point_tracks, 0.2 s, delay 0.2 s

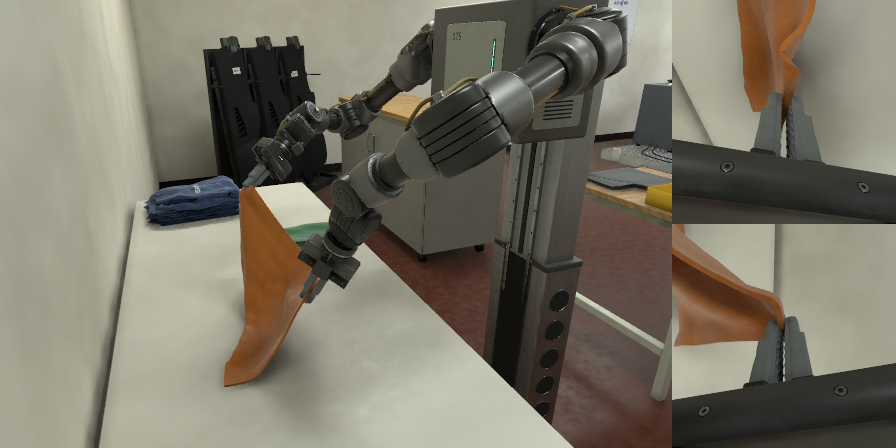R -223 -100 1212, -57 74 -36, -39 -63 -67, 4. L -56 145 971, -45 76 46, 83 55 -9, 7. Base. Camera 1446, -2 -93 -36
0: (277.1, 152.3, 1.256)
1: (250.9, 187.3, 1.221)
2: (246.0, 180.8, 1.204)
10: (333.8, 250.4, 0.915)
11: (313.0, 296.9, 0.970)
12: (302.3, 289.7, 0.972)
base: (0.000, 0.000, 0.000)

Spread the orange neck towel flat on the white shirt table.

0: (270.4, 146.4, 1.244)
1: (243.6, 181.2, 1.206)
2: (238.8, 174.7, 1.190)
10: (335.6, 235.9, 0.862)
11: (302.6, 279.4, 0.916)
12: (292.4, 270.1, 0.915)
